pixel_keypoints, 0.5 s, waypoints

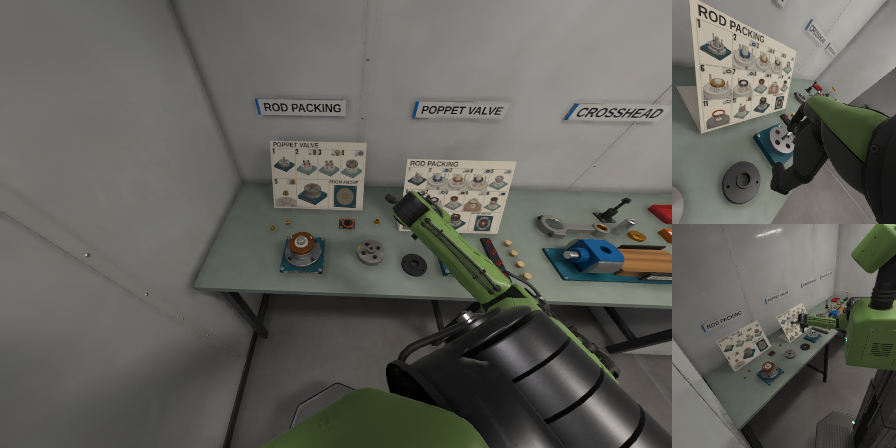R 289 23 709, 15 59 79, 87 -45 18, 36, tips 15 12 112, 15 82 113, 6 43 74, -10 40 66. Base. Head -26 49. Camera 757, 0 -66 -75

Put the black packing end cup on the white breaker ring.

R597472500575522492604497508t500453495i506547494m498582536r496585542 B500500500
